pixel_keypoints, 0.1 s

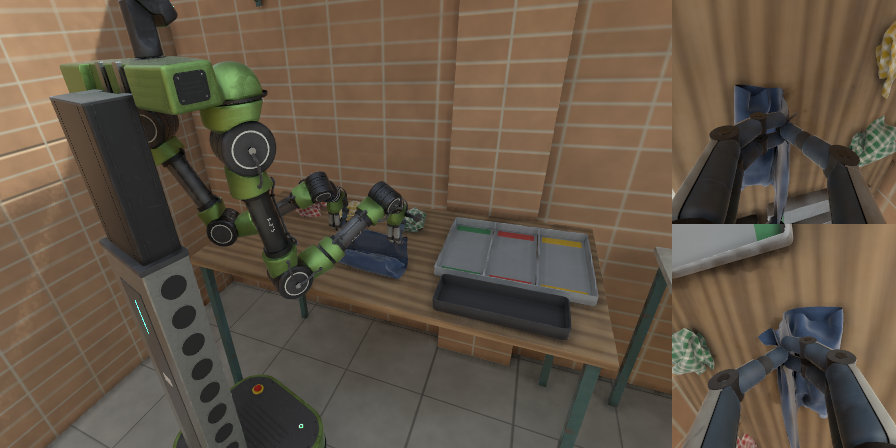R 210 48 1273, 17 75 64, -47 63 -62, 0, tips 0 -4 141, 12 6 144, -12 6 144. L 22 6 1364, 18 74 64, 47 -64 61, 0, tips 0 5 142, 12 -7 144, -12 -5 144. Base. Camera 771, -8 -88 -47

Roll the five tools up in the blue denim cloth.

R559480498563517501559526496t500515492i500486493m500487494 L499464498506499499504505499t500484491i500514493m500514493
